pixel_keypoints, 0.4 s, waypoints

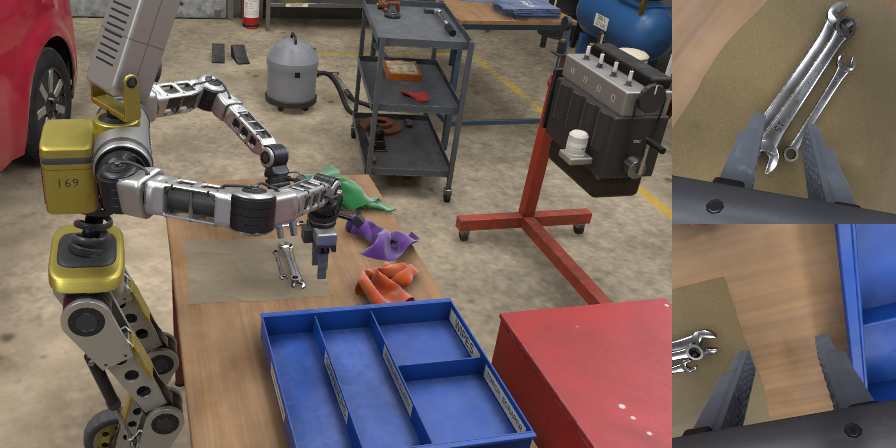R -41 102 1856, -7 87 49, 24 49 -84, 50. L -132 24 2109, 16 98 7, -81 17 -56, 31. Base. Camera 1130, 7 -87 -49

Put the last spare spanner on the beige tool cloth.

R485497500 L441439505442506510454499514
